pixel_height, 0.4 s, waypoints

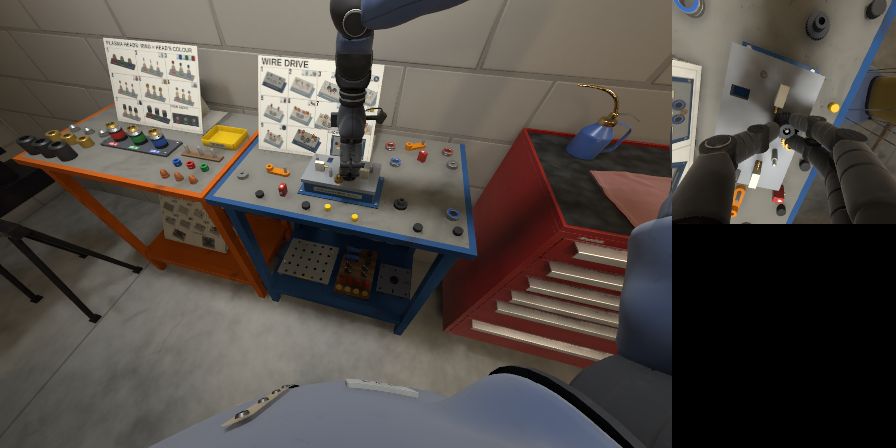R 37 435 564, 0 100 -6, 0 -6 -100, 10, tips 0 -17 176, 15 16 178, -15 15 177. Base. Camera 536, 0 77 63, 100 0 0

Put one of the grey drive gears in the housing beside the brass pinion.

R348169090500500500490t500509497i500492497m500494498 B500500500
